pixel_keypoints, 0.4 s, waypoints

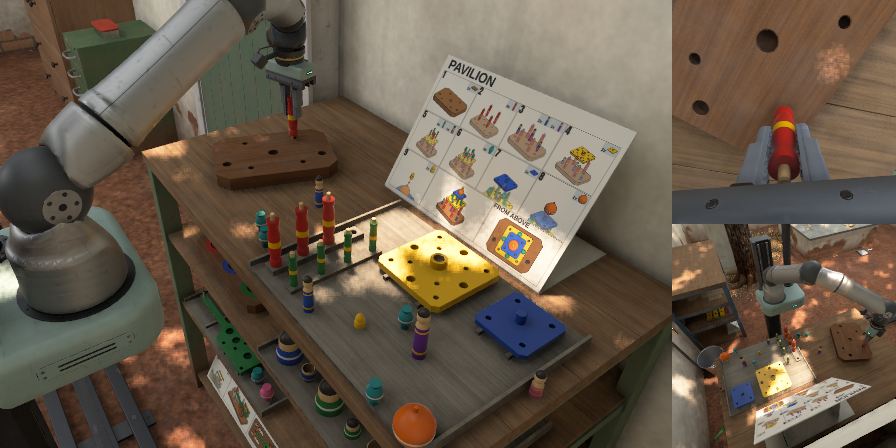R -102 -262 1332, 0 81 59, -78 -37 50, 21. Base. Camera 1533, 0 -81 -59

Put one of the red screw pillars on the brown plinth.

R453257501457334503454329499 B500500500
